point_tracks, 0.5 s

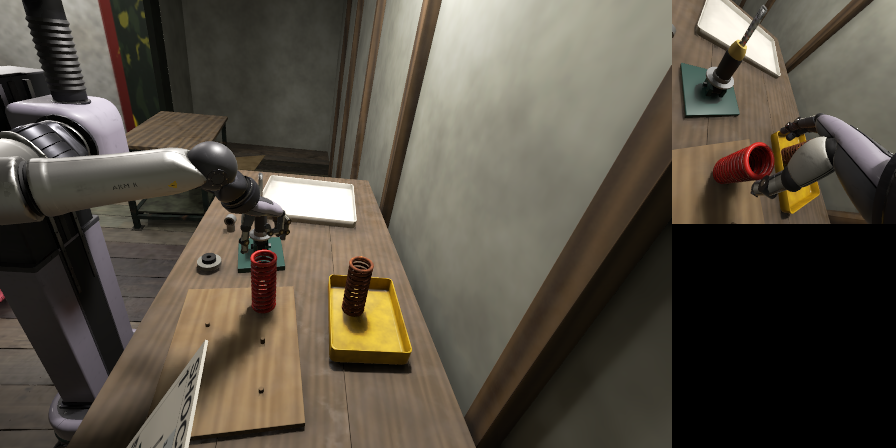R -143 32 616, -11 86 50, 68 -30 67, 72, tips 13 -3 105, 20 81 106, 5 81 106, -9 34 55. Base. Camera 539, 12 -86 -50
0: (262.1, 183.1, 0.556)
1: (242.0, 247.6, 0.586)
2: (281.0, 231.9, 0.647)
3: (0.013, -0.003, 0.105)
4: (0.020, 0.081, 0.106)
5: (0.005, 0.081, 0.106)
6: (-0.009, 0.034, 0.055)
base: (0.000, 0.000, 0.000)

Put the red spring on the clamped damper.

0: (262.6, 199.5, 0.571)
1: (242.7, 261.5, 0.601)
2: (280.8, 244.8, 0.662)
3: (0.013, -0.002, 0.105)
4: (0.020, 0.082, 0.105)
5: (0.005, 0.082, 0.106)
